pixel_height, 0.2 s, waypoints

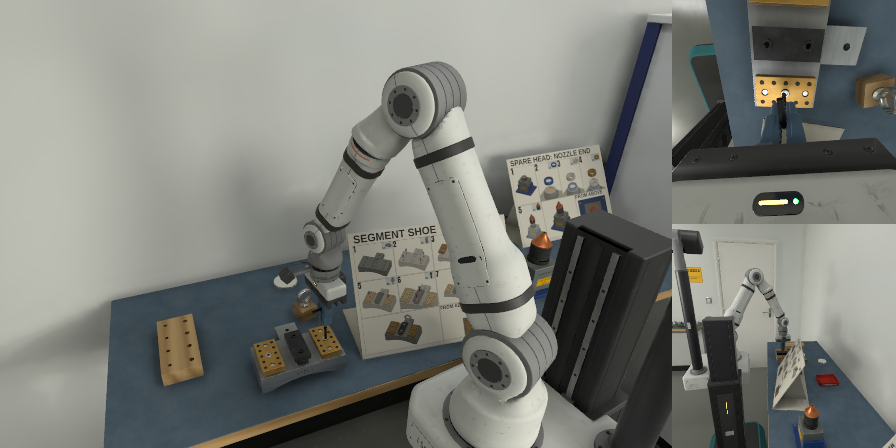R -27 684 816, 0 100 1, -49 -1 87, 5. Base. Camera 806, 0 47 88, 100 0 0

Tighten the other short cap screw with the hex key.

R324318120500493500495 B500500500
